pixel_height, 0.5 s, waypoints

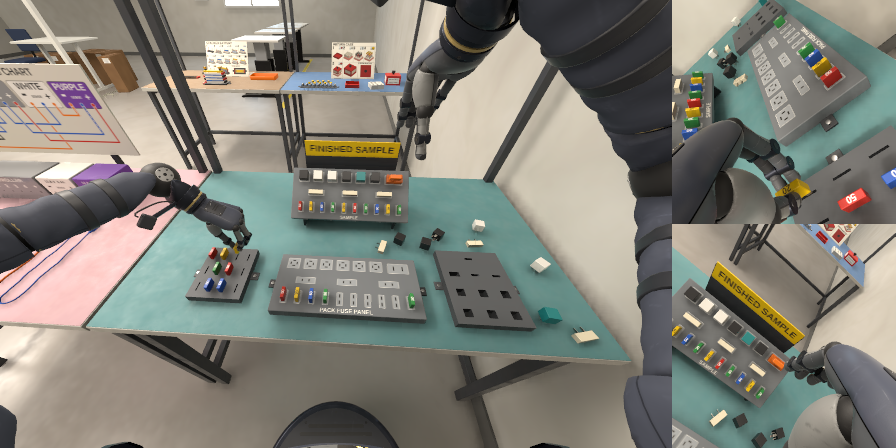R 124 155 362, 0 100 0, 0 0 100, 96, tips 15 -12 123, 21 106 124, 4 106 125, -13 107 122, -28 104 102. L -268 466 387, 2 100 1, -100 2 5, 5, tips 15 -37 124, 24 -57 125, 7 -57 125, -10 -43 56, -22 -42 51. Base. Head 0 45. Camera 555, 0 71 71, 100 0 0

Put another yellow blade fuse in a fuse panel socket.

R411133399t500500500 L295267092501499496495t501489496i499505498m499506497r500500500l500500500 B500500500
